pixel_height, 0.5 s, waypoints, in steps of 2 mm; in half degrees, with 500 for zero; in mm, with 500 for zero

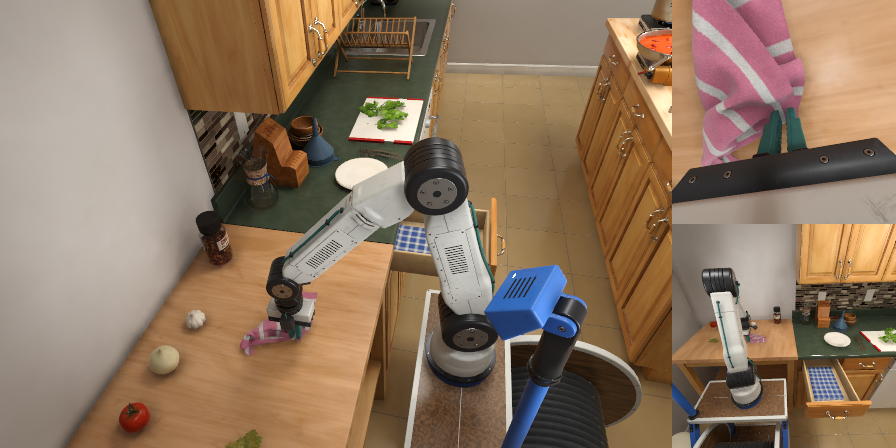R -189 992 692, -3 100 1, 98 3 -22, 9. Camera 1924, -5 66 75, 100 8 0

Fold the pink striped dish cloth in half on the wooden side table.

R293333464500501499495
